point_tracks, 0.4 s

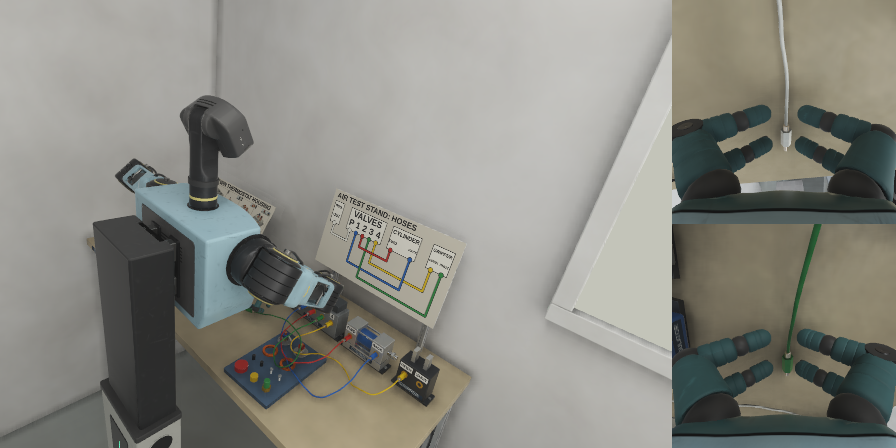R -263 299 1327, -15 91 39, -41 30 -86, 22, tips 19 -19 109, 19 19 109, -19 19 109, -19 -19 109. L -459 250 1356, -15 91 39, 63 39 -67, 22, tips 19 19 109, 19 -19 109, -19 -19 109, -19 19 109. Base. Camera 856, 15 -91 -39
0: (262.0, 279.4, 1.281)
1: (262.9, 305.8, 1.345)
2: (255.9, 311.7, 1.309)
3: (0.019, -0.019, 0.109)
4: (0.019, 0.019, 0.109)
5: (-0.019, 0.019, 0.109)
6: (-0.019, -0.019, 0.109)
10: (206.8, 264.0, 1.310)
11: (208.5, 296.3, 1.342)
12: (203.8, 290.2, 1.371)
13: (0.019, 0.019, 0.109)
14: (0.019, -0.019, 0.109)
15: (-0.019, -0.019, 0.109)
16: (-0.019, 0.019, 0.109)
base: (0.000, 0.000, 0.000)

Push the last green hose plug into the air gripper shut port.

0: (256.3, 280.0, 1.287)
1: (262.3, 308.2, 1.343)
2: (254.8, 314.0, 1.307)
4: (0.019, 0.020, 0.109)
10: (206.8, 264.0, 1.310)
11: (208.6, 296.4, 1.342)
12: (203.7, 290.2, 1.371)
13: (0.019, 0.020, 0.109)
16: (-0.019, 0.020, 0.109)
